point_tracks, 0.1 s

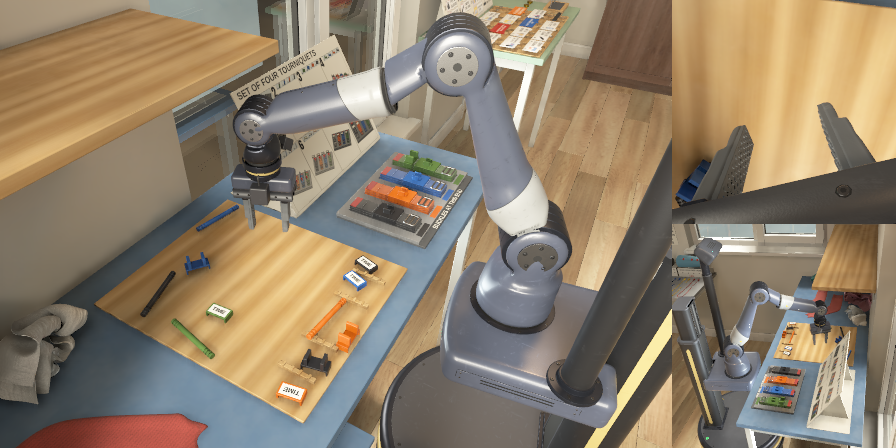R -132 -2 987, 0 78 63, 99 8 -10, 56. Base. Camera 698, 0 -78 -63
0: (262.3, 170.9, 0.912)
1: (249.0, 220.7, 0.991)
2: (286.9, 223.8, 0.984)
base: (0.000, 0.000, 0.000)

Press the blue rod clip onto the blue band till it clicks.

0: (229.2, 179.6, 0.894)
1: (216.9, 233.0, 0.965)
2: (256.8, 230.1, 0.972)
